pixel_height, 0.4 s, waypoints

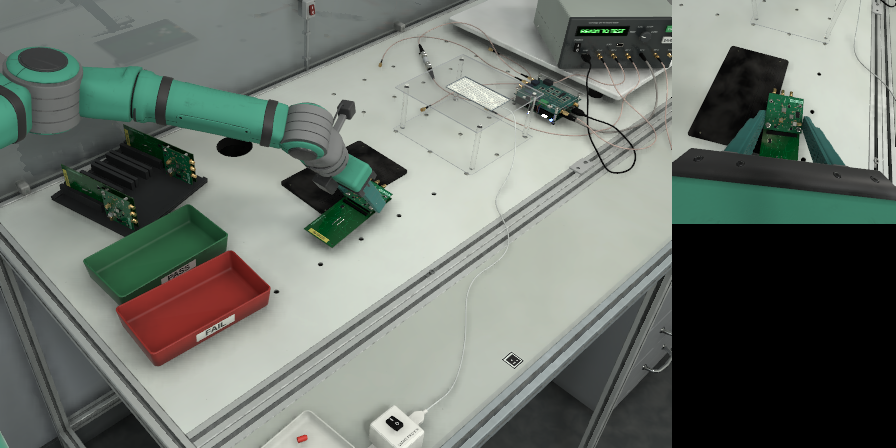R 73 877 1075, 37 82 44, 77 0 -64, 68. Camera 916, 2 66 75, 100 -3 0

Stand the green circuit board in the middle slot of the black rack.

R367208057499482500490
